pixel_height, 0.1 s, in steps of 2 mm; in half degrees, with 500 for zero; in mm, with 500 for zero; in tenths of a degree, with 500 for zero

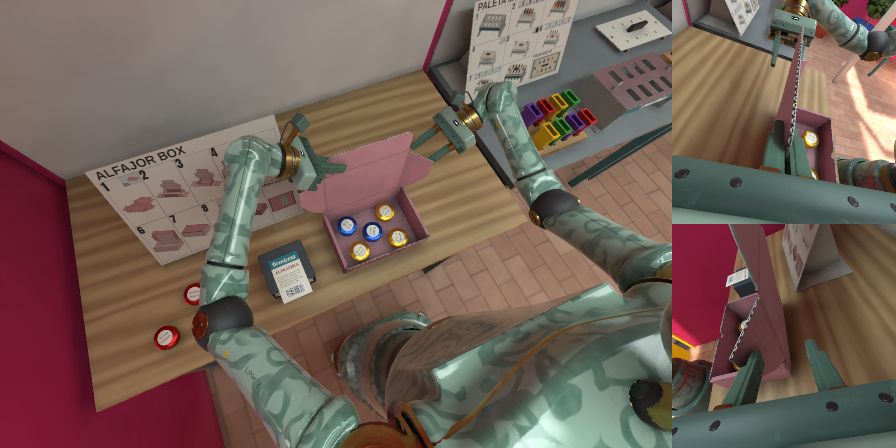R 243 660 456, -75 53 -38, -39 11 91, 49. L 25 583 365, 81 53 26, 38 -12 -92, 2. Base. Camera 1636, 3 93 36, 100 -3 0

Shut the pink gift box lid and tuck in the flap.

R414160489499499501501 L338165526501498500498 B500500500
